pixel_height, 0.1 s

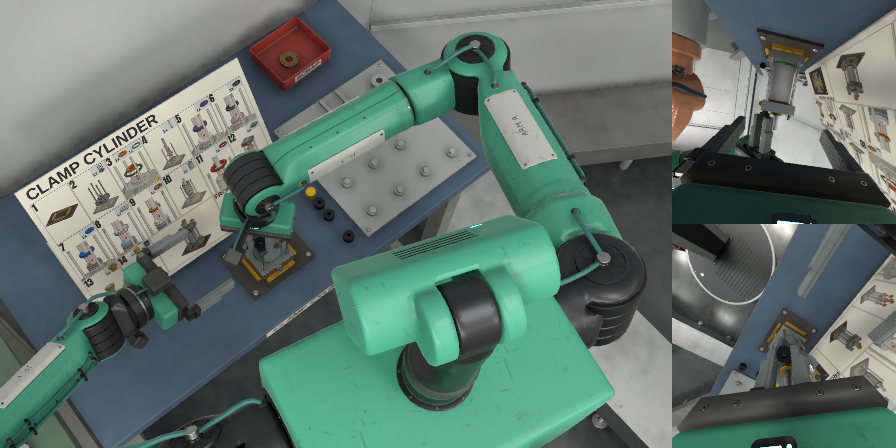R -75 1287 567, 0 100 0, -99 0 14, 20. L -168 1299 537, 72 21 66, -67 0 74, 110. Base. Camera 1436, 4 91 42, 100 -4 0

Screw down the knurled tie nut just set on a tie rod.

R260241149500507500492 L203260137 B500500500
